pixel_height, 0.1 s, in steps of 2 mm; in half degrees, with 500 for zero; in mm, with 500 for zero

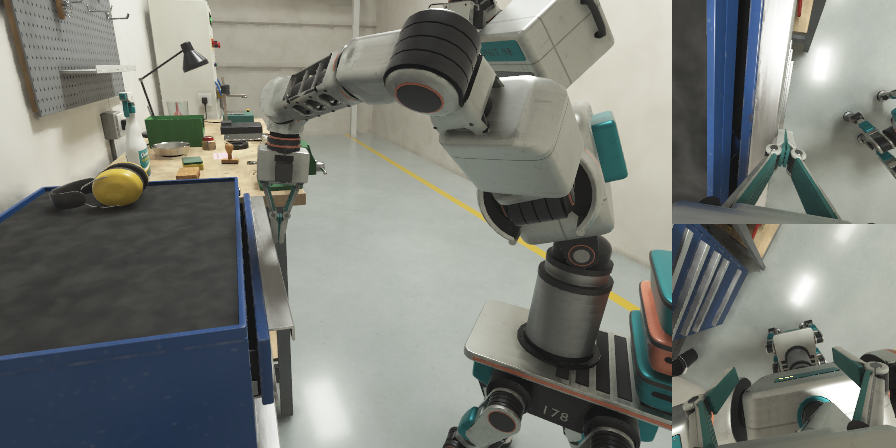R 292 48 1017, 5 100 -3, 52 0 85, 144. L -117 329 770, -10 99 -3, 98 10 18, 0. Camera 1248, 0 37 93, 100 -1 0

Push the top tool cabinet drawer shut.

R456087600500500500501 L272234459500500501500
